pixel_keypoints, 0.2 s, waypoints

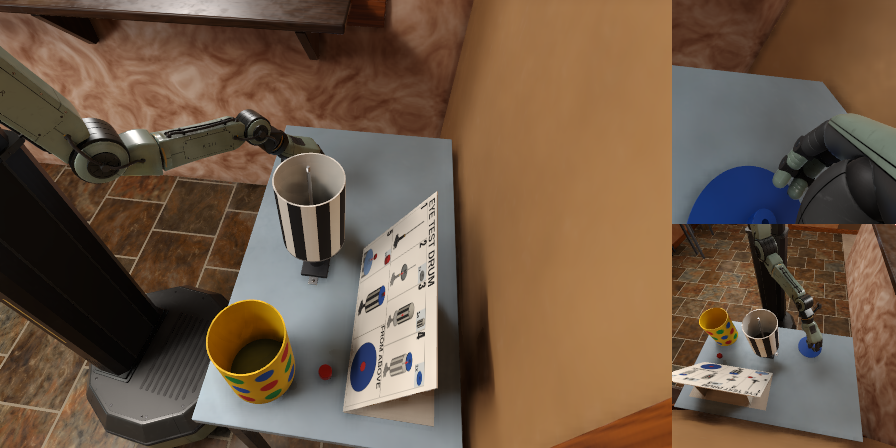R -95 -152 1222, 1 60 80, 90 -36 26, 48, tips 19 23 149, 30 90 150, 8 90 150, -14 48 80. Camera 1715, -1 -60 -80

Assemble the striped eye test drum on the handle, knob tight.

R464377502458428503476418501t500504500i500499500m500498500r500500500
